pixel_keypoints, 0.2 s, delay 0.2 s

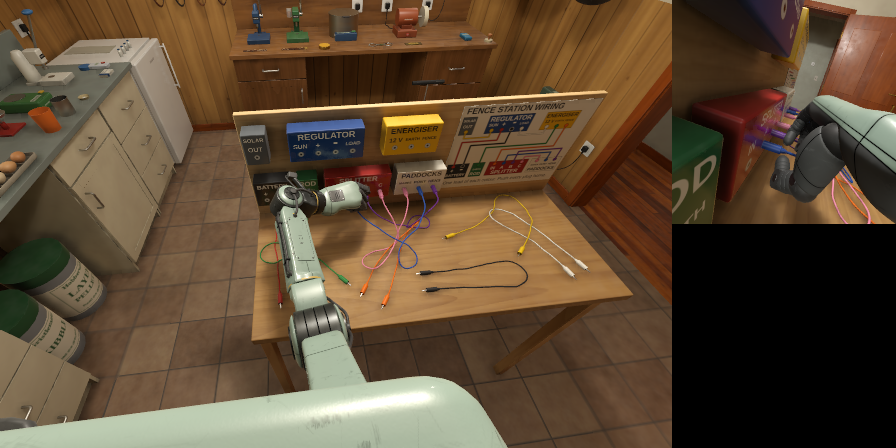R 56 -68 941, 33 21 92, 90 -36 -24, 9, tips 22 36 129, 23 76 131, 8 52 90, -14 49 80. Base. Head 83 48. Camera 757, 0 -67 -74

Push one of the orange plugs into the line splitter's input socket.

R503447478509469482521462479t501501500i500499500m500500500r500500500
